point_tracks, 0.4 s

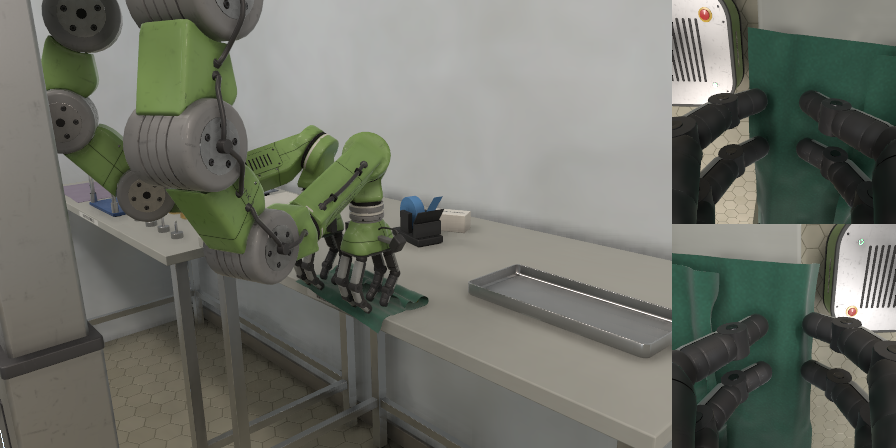R 60 134 1091, 5 96 27, -78 20 -58, 21, tips 18 -17 147, 18 20 147, -18 19 147, -18 -17 147. L -27 106 1201, 5 96 27, 79 -21 58, 20, tips 19 17 146, 18 -19 147, -18 -18 147, -18 17 146. Base. Camera 1321, -4 -96 -27
0: (366.3, 233.8, 1.058)
1: (377.0, 294.8, 1.103)
2: (359.7, 301.2, 1.079)
3: (0.018, -0.017, 0.147)
4: (0.018, 0.020, 0.147)
5: (-0.018, 0.019, 0.147)
6: (-0.018, -0.017, 0.147)
10: (317.5, 217.9, 1.169)
11: (329.1, 274.1, 1.213)
12: (312.9, 279.3, 1.190)
13: (0.019, 0.017, 0.146)
14: (0.018, -0.019, 0.147)
15: (-0.018, -0.018, 0.147)
16: (-0.018, 0.017, 0.146)
base: (0.000, 0.000, 0.000)

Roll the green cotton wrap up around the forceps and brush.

0: (372.0, 234.7, 1.067)
1: (381.4, 295.6, 1.110)
2: (365.3, 301.4, 1.088)
4: (0.018, 0.017, 0.146)
5: (-0.018, 0.018, 0.146)
10: (322.9, 219.1, 1.177)
11: (333.5, 275.1, 1.221)
12: (317.9, 280.0, 1.198)
14: (0.018, -0.018, 0.146)
15: (-0.018, -0.017, 0.146)
16: (-0.018, 0.017, 0.147)
